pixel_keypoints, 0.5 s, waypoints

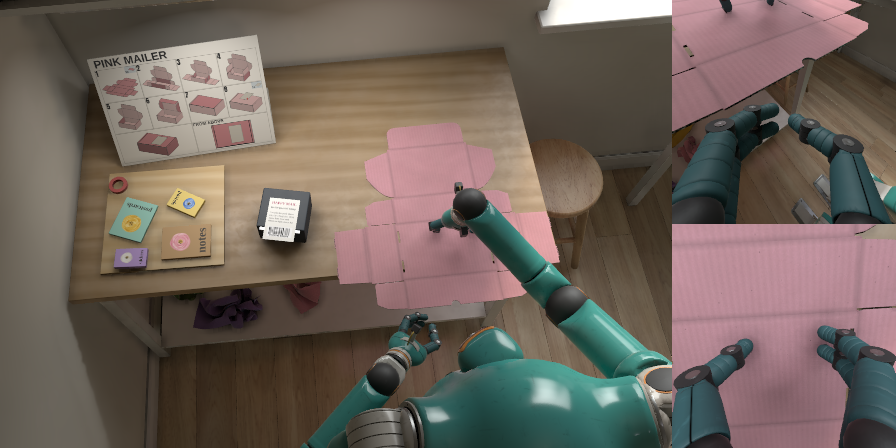R 298 9 1616, 4 22 98, 99 -11 -2, 71, tips 0 -43 145, 12 44 147, -12 45 146. L 219 244 1546, 51 -38 77, 81 52 -28, 9, tips 0 13 144, 12 -13 146, -12 -13 146. Base. Camera 2286, -3 -44 -90

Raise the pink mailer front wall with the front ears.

R623491508598511508636504507t500493501i500500500m500500501 L565662539593633535582620536t500504502i500498501m500497501 B500500500
